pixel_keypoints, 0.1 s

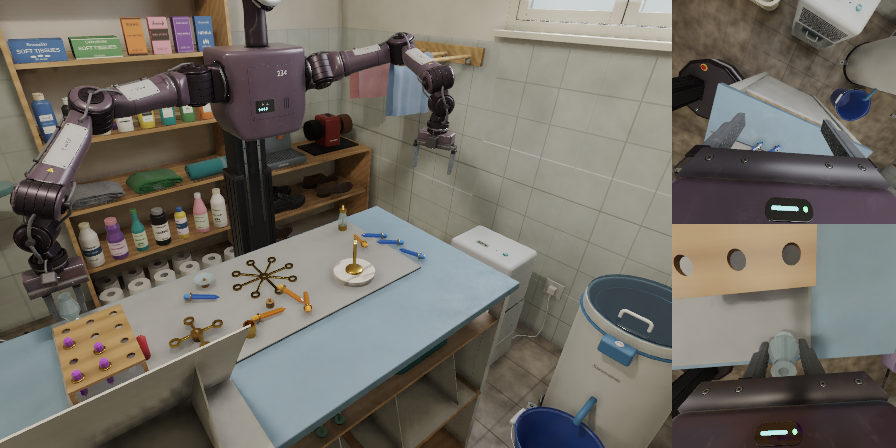R -612 199 927, -1 87 49, -79 29 -54, 41. L 324 -193 1358, -1 87 49, 85 27 -45, 110. Base. Camera 1521, 1 -87 -49

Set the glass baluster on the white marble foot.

R223562501252618498227631504 L599361500613419500576407500 B500500500
